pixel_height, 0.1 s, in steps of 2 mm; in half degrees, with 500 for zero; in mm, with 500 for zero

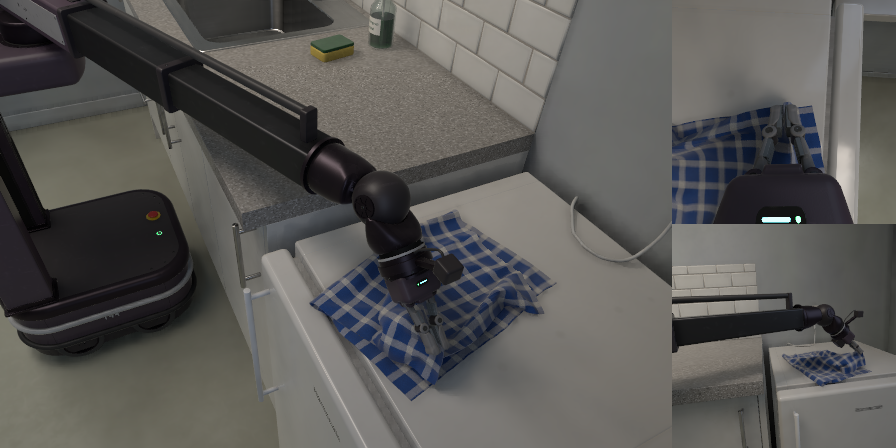R 142 554 398, 38 71 -59, -84 -1 -54, 2. Camera 1473, 2 66 75, 100 -3 0

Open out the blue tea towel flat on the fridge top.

R436344459500499500498
